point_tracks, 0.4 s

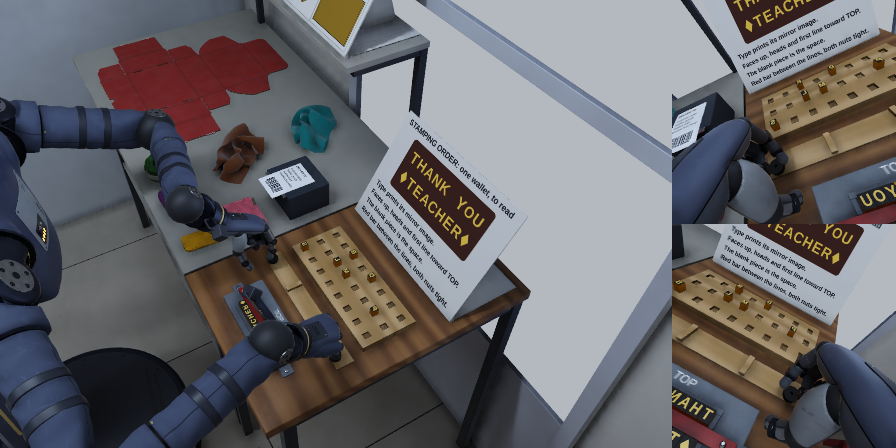R -44 230 1159, -11 50 86, 84 -41 35, 21, tips 15 22 124, 15 72 125, 6 43 73, -10 40 63, -21 39 58. L -165 77 1302, 17 79 59, -81 45 -38, 21, tips 15 -22 124, 15 -72 125, 7 -45 71, -10 -41 63, -21 -39 58. Camera 1061, 0 -68 -73
0: (317.7, 320.1, 1.056)
1: (303.0, 347.7, 1.152)
2: (321.1, 337.5, 1.167)
3: (0.015, 0.022, 0.124)
4: (0.015, 0.072, 0.125)
5: (0.006, 0.043, 0.073)
6: (-0.010, 0.040, 0.063)
7: (-0.021, 0.039, 0.058)
10: (244.5, 214.1, 1.232)
11: (250.4, 263.2, 1.294)
12: (266.7, 254.3, 1.309)
13: (0.015, -0.022, 0.124)
14: (0.015, -0.072, 0.125)
15: (0.007, -0.045, 0.071)
16: (-0.010, -0.041, 0.063)
17: (-0.021, -0.039, 0.058)

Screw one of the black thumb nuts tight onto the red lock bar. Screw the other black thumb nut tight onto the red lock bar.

0: (342.3, 325.8, 1.071)
1: (326.0, 353.2, 1.166)
2: (342.9, 342.2, 1.181)
3: (0.016, 0.022, 0.124)
4: (0.015, 0.071, 0.125)
5: (0.006, 0.044, 0.074)
6: (-0.010, 0.040, 0.066)
7: (-0.021, 0.039, 0.060)
10: (256.1, 206.7, 1.272)
11: (263.2, 254.3, 1.335)
12: (277.8, 244.5, 1.353)
13: (0.016, -0.022, 0.124)
15: (0.007, -0.044, 0.074)
16: (-0.010, -0.041, 0.065)
17: (-0.021, -0.039, 0.059)
